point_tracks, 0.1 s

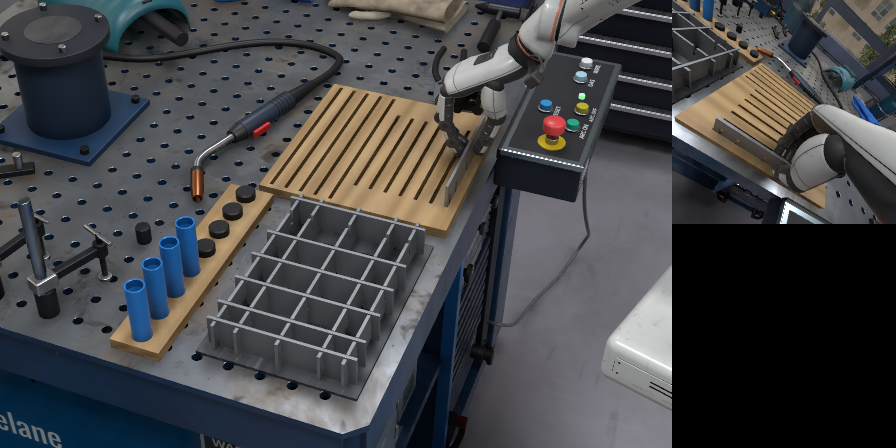R 234 -141 1870, 3 78 62, -93 -21 31, 11, tips 21 50 177, 34 82 178, 9 82 178, -14 57 93, -30 55 84. Base. Camera 1129, 0 -77 -63
0: (472.2, 83.2, 1.795)
1: (477.5, 144.1, 1.865)
2: (460.6, 140.9, 1.875)
3: (0.021, 0.050, 0.177)
4: (0.034, 0.082, 0.178)
5: (0.009, 0.082, 0.178)
6: (-0.014, 0.057, 0.093)
7: (-0.030, 0.055, 0.084)
base: (0.000, 0.000, 0.000)

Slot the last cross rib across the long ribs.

0: (472.3, 83.0, 1.795)
1: (476.7, 143.8, 1.865)
2: (461.4, 140.9, 1.874)
3: (0.021, 0.053, 0.177)
4: (0.034, 0.080, 0.178)
5: (0.009, 0.079, 0.178)
